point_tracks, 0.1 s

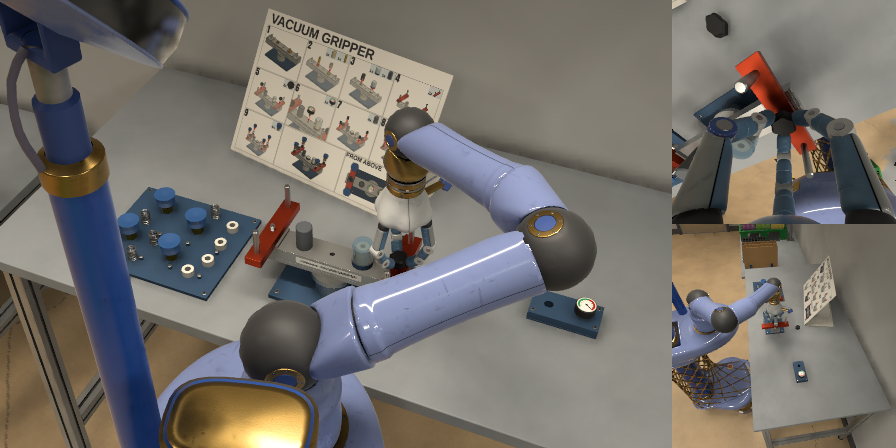R 104 52 1427, -1 73 69, 13 68 -72, 23, tips 0 -20 146, 17 9 147, -17 10 146. Base. Camera 1145, 1 -73 -68
0: (403.2, 200.0, 1.345)
1: (396.1, 245.6, 1.442)
2: (400.8, 264.3, 1.411)
3: (0.000, -0.020, 0.146)
4: (0.017, 0.009, 0.147)
5: (-0.017, 0.010, 0.146)
base: (0.000, 0.000, 0.000)

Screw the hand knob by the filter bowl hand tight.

0: (403.2, 199.8, 1.344)
1: (396.9, 248.9, 1.436)
2: (399.9, 260.7, 1.417)
3: (0.000, -0.011, 0.143)
4: (0.005, 0.003, 0.140)
5: (-0.006, 0.003, 0.141)
